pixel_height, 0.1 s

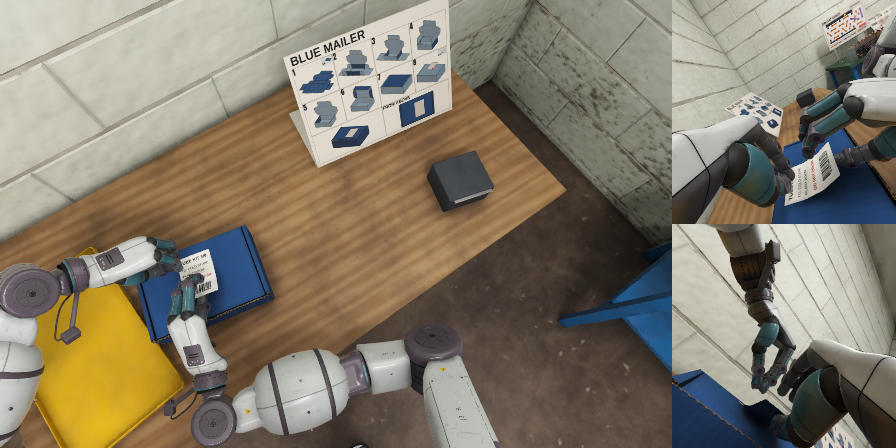R -296 851 148, -10 49 87, -20 -86 46, 29, tips 21 34 153, 30 83 155, 6 83 154. L -355 843 202, 27 95 14, -76 30 -58, 0, tips 21 -55 151, 32 -65 154, 6 -61 153. Base. Camera 978, 0 94 33, 100 0 0

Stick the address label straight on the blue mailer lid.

R196290126488500495501t500500500i500500500m500500500 L158267142507497495501t503480492i497515494m501504498 B500500500
